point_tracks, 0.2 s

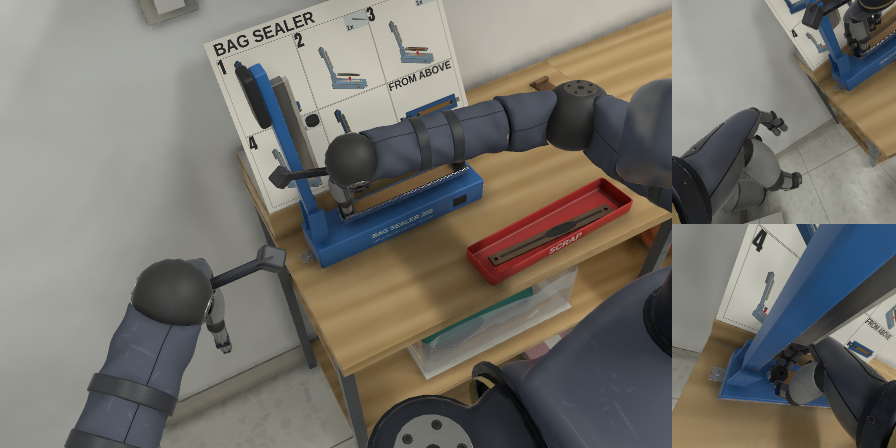R 17 -32 995, 12 66 75, -12 -74 67, 21, tips 13 29 124, 24 66 125, 6 66 124, -10 40 62, -21 39 56. L -157 124 760, 13 66 74, 41 65 -64, 70, tips 15 -5 124, 24 -89 125, 7 -89 125, -10 -40 66, -21 -39 60. Base. Camera 810, -12 -66 -74
0: (336.7, 151.9, 0.906)
1: (346.5, 213.1, 0.981)
2: (343.3, 195.9, 1.009)
3: (0.013, 0.029, 0.124)
4: (0.024, 0.066, 0.125)
5: (0.006, 0.066, 0.124)
6: (-0.010, 0.040, 0.062)
7: (-0.021, 0.039, 0.056)
10: (185.7, 261.7, 0.671)
11: (224.4, 344.6, 0.732)
12: (205.6, 292.9, 0.789)
13: (0.015, -0.005, 0.124)
14: (0.024, -0.089, 0.125)
15: (0.007, -0.089, 0.125)
16: (-0.010, -0.040, 0.066)
17: (-0.021, -0.039, 0.060)
base: (0.000, 0.000, 0.000)

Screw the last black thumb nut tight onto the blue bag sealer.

0: (336.8, 151.5, 0.906)
1: (349.7, 212.9, 0.981)
2: (341.4, 195.6, 1.010)
3: (0.014, 0.029, 0.123)
4: (0.024, 0.068, 0.125)
5: (0.006, 0.068, 0.125)
7: (-0.021, 0.039, 0.057)
10: (186.3, 261.2, 0.671)
11: (225.0, 344.2, 0.732)
12: (206.1, 292.4, 0.789)
14: (0.024, -0.088, 0.125)
17: (-0.021, -0.039, 0.059)
